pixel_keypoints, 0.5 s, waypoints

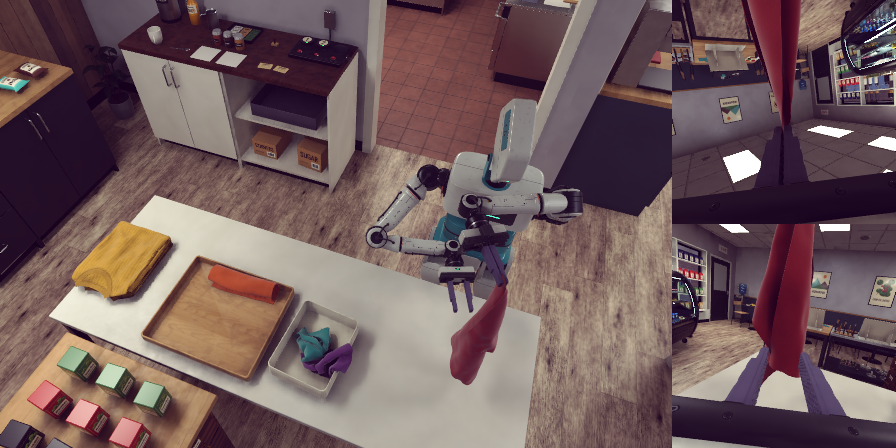R 459 305 1680, 1 79 -61, -100 1 0, 45. L 453 155 1270, 18 81 -56, 98 -14 11, 2. Base. Camera 1721, -1 -64 -77

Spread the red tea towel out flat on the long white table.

R620581500635624500615624500 L648528500666582500661583500 B500500500
